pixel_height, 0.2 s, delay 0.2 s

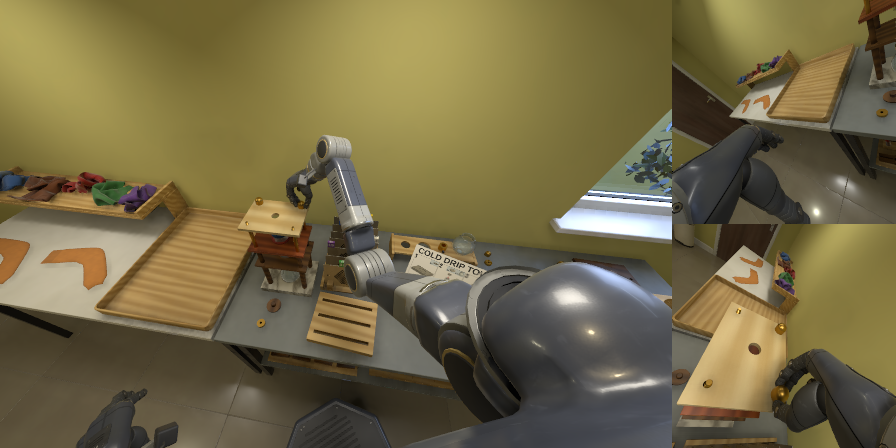R -111 475 552, 0 100 0, -87 0 49, 16, tips 14 32 123, 24 63 125, 6 63 125, -10 41 64, -22 40 57. L -383 607 28, -9 99 10, 67 13 -73, 96, tips 15 12 123, 21 -106 124, 4 -106 125, -13 -107 122, -28 -104 102. Base. Head -26 46. Camera 861, 0 72 70, 100 0 0

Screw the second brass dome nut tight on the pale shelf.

R300203386500590500484t503527489i498486495m499486494r500500495l500501496 L146421254 B500500500 E500500
